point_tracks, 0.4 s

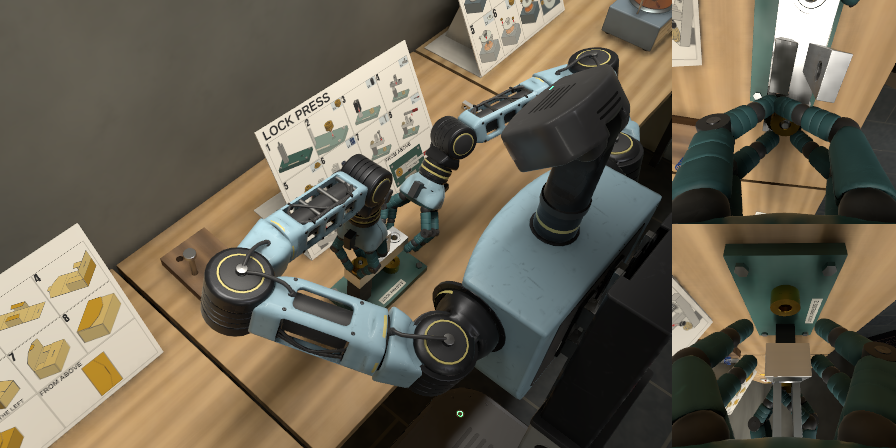R 126 25 1350, -43 85 30, 74 52 -43, 51, tips 19 -33 131, 19 34 131, -19 34 131, -19 -34 131. L 45 69 1263, -1 63 78, 83 44 -35, 0, tips 19 -1 125, 19 -11 131, -19 -12 130, -19 14 131. Base. Camera 1156, 0 -63 -78
0: (427.2, 182.9, 1.314)
1: (384.9, 226.1, 1.365)
2: (412.8, 245.1, 1.334)
3: (0.019, -0.033, 0.131)
4: (0.019, 0.034, 0.131)
5: (-0.019, 0.034, 0.131)
6: (-0.019, -0.034, 0.131)
10: (361.7, 219.3, 1.169)
11: (363.7, 262.9, 1.259)
12: (354.6, 257.9, 1.266)
13: (0.019, -0.001, 0.125)
14: (0.019, -0.011, 0.131)
15: (-0.019, -0.012, 0.130)
16: (-0.019, 0.014, 0.131)
base: (0.000, 0.000, 0.000)

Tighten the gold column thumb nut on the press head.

0: (427.5, 183.1, 1.314)
1: (385.0, 226.2, 1.365)
2: (413.0, 245.3, 1.334)
3: (0.019, -0.034, 0.131)
4: (0.019, 0.035, 0.131)
10: (363.1, 220.2, 1.172)
11: (364.5, 264.5, 1.260)
12: (356.5, 258.5, 1.268)
13: (0.019, -0.002, 0.125)
14: (0.019, 0.009, 0.121)
15: (-0.019, 0.004, 0.122)
16: (-0.019, -0.007, 0.121)
